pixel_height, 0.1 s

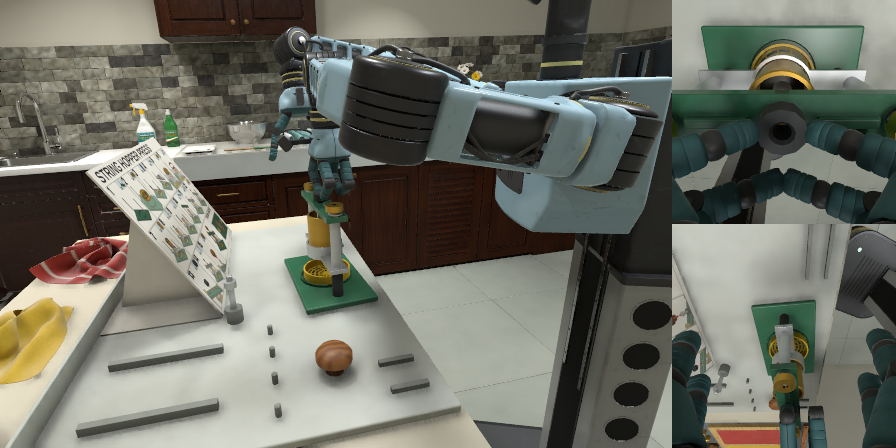R -78 136 853, 5 97 -25, 98 0 21, 112, tips 18 -66 131, 19 66 131, -19 66 131, -19 -66 131. L -17 202 690, 0 100 0, -28 0 96, 25, tips 19 19 109, 19 -22 108, -19 -6 108, -19 6 107. Base. Camera 377, -1 34 94, 100 4 0

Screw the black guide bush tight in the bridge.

R302151241500500500500t500500500i500500500m500500500r500500500 L331200175500513500485t500497498i500508495m500504497r500496497
